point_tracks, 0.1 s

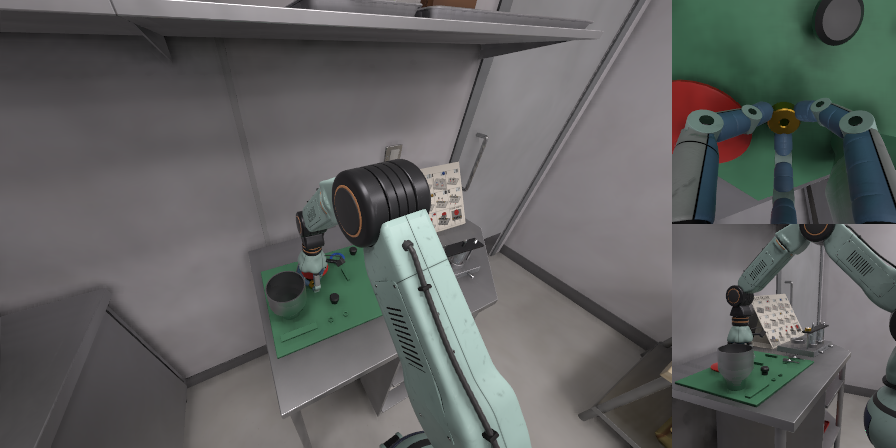R -78 203 765, -4 83 56, -62 42 -66, 23, tips 0 -20 145, 17 9 146, -17 9 145. Base. Camera 665, 0 -80 -60
0: (311.4, 256.2, 0.698)
1: (316.3, 278.8, 0.780)
2: (307.6, 286.2, 0.751)
3: (0.000, -0.020, 0.145)
4: (0.017, 0.009, 0.146)
5: (-0.017, 0.009, 0.145)
base: (0.000, 0.000, 0.000)

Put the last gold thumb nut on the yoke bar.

0: (313.0, 251.3, 0.690)
1: (316.4, 275.9, 0.767)
2: (310.7, 280.7, 0.748)
3: (0.000, -0.006, 0.139)
4: (-0.005, -0.003, 0.133)
5: (0.004, -0.001, 0.133)
